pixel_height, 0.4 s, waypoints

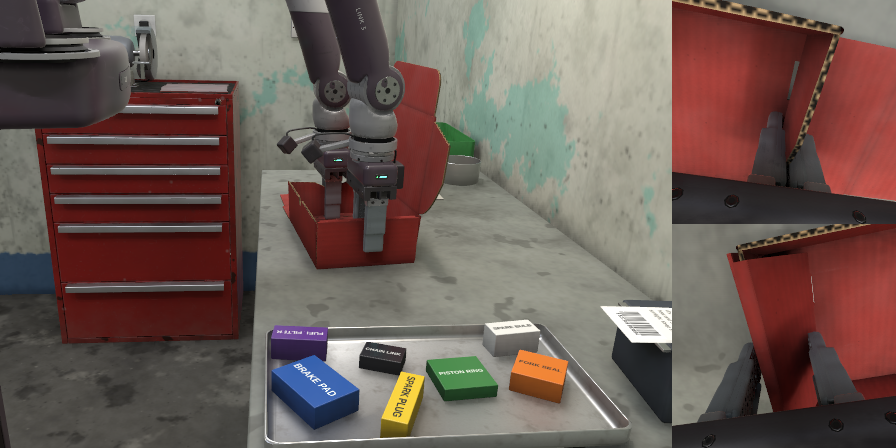R 57 314 873, 0 100 2, -24 -2 97, 44. L 1 343 1090, 1 100 1, -24 0 97, 6. Base. Camera 358, 1 32 95, 100 -3 0

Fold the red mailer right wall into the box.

R367248025498500499497 L330213009500500500494 B500500500
